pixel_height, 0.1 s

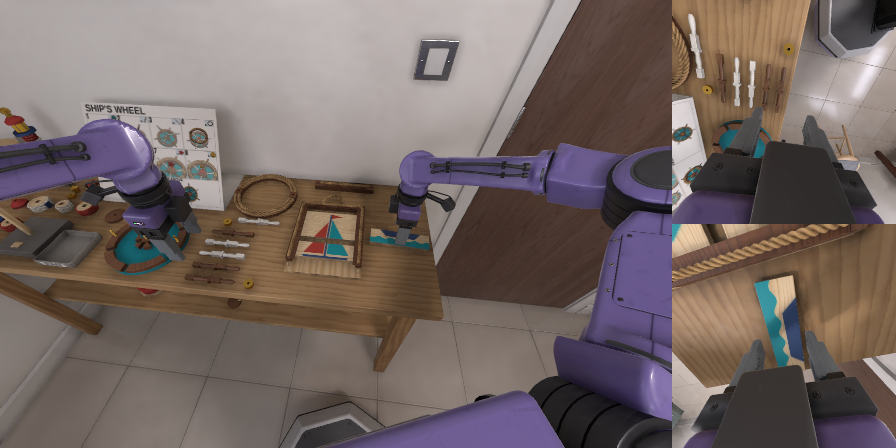R 181 546 456, 0 100 0, 18 0 98, 60. L -308 411 317, 0 100 0, -11 0 -99, 59. Base. Camera 594, 0 75 66, 100 0 0

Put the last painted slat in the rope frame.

R400231039500500500500 L183240183 B500500500
